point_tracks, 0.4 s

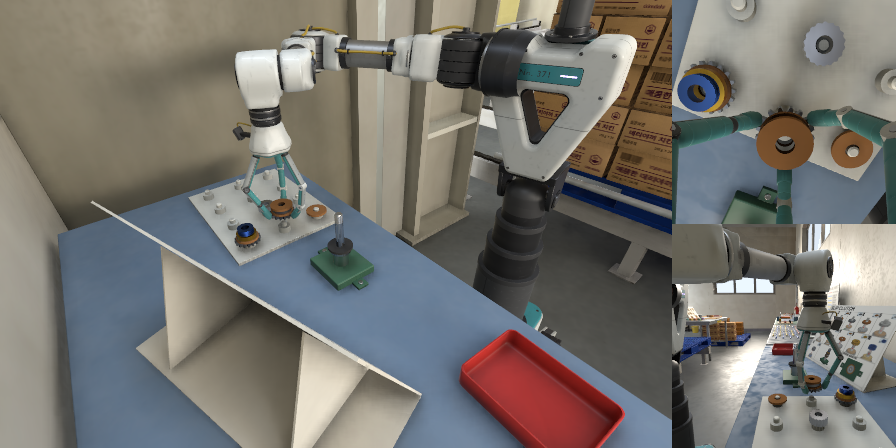R -122 -30 809, 6 82 57, 86 -33 39, 50, tips 0 -30 198, 27 16 199, -28 16 199. Base. Camera 490, -6 -82 -57
0: (272.4, 160.6, 0.741)
1: (266.3, 214.4, 0.796)
2: (294.8, 204.7, 0.823)
3: (0.000, -0.030, 0.198)
4: (0.027, 0.016, 0.199)
5: (-0.028, 0.016, 0.199)
base: (0.000, 0.000, 0.000)

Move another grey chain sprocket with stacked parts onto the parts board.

0: (273.2, 167.4, 0.752)
1: (269.9, 219.0, 0.809)
2: (292.1, 211.4, 0.830)
3: (0.000, -0.013, 0.194)
4: (0.000, 0.003, 0.191)
5: (-0.002, 0.001, 0.191)
